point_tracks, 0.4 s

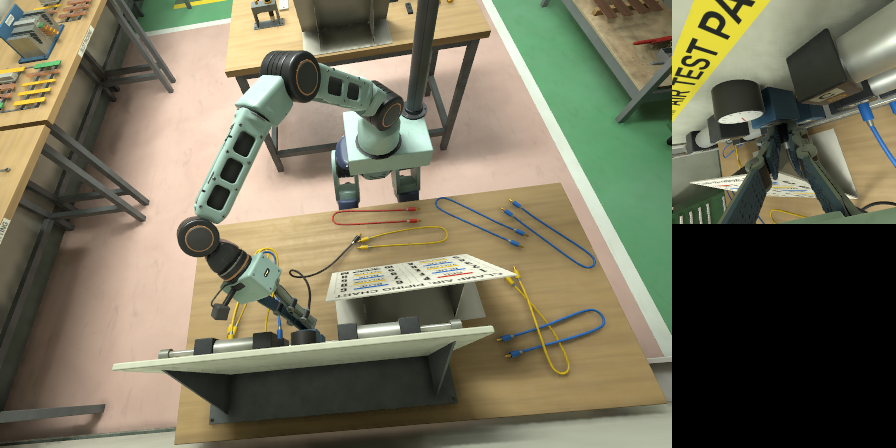R -68 207 675, 62 66 41, -75 35 56, 13. Base. Camera 967, -11 -45 -89
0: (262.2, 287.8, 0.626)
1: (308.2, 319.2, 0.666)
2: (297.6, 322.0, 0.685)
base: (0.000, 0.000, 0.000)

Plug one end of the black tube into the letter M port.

0: (262.0, 288.4, 0.625)
1: (310.7, 319.1, 0.661)
2: (295.0, 323.1, 0.688)
